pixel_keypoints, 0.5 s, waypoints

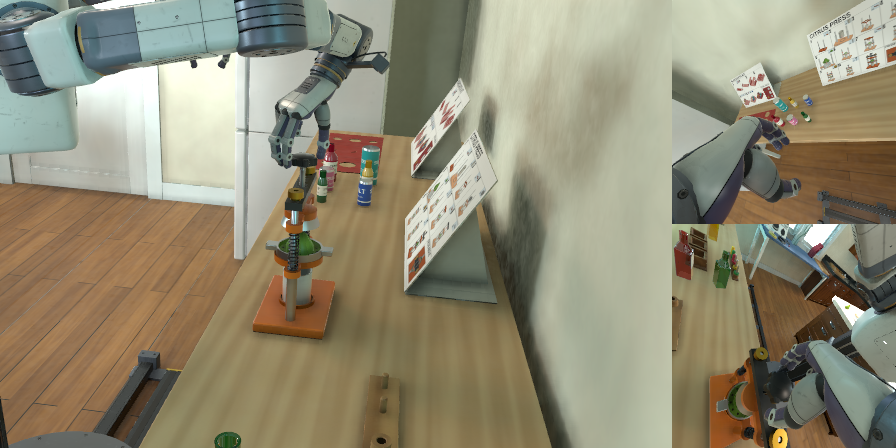R -58 -120 1143, -7 92 38, -72 21 -66, 69, tips 15 5 124, 23 88 125, 7 88 125, -10 40 66, -21 39 60. L -310 -392 1573, -6 92 38, -90 11 -42, 52, tips 15 -13 124, 24 -80 125, 7 -80 125, -10 -40 66, -21 -39 60. Base. Camera 636, 7 -92 -38

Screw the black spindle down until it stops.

R470297501483394497450403504t500506500i500495500m500495500r500500500l500500500 L372181500357258499389258501t500500500i500500500m500500500r500500500l500500500 B500500500
